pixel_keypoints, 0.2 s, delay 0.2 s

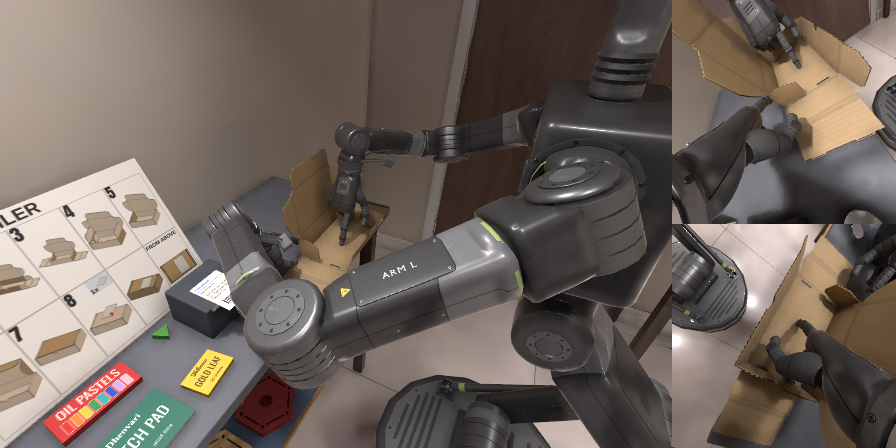R 56 -22 996, 27 48 84, -46 82 -33, 3, tips 56 74 94, 27 145 95, 5 40 64, -10 37 59, -24 37 54. L -141 111 832, 0 83 56, -36 52 -77, 3, tips 54 -73 96, 26 -143 97, 5 -40 64, -10 -38 59, -21 -37 54. Base. Camera 1364, 1 -84 -55

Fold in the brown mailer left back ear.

R509454503521484503518491506t501500499i498491509m500500500r500499500l500499500 L435507496437576493443565500t501500499i503497497m500501500r500501500l500500500 B500500500
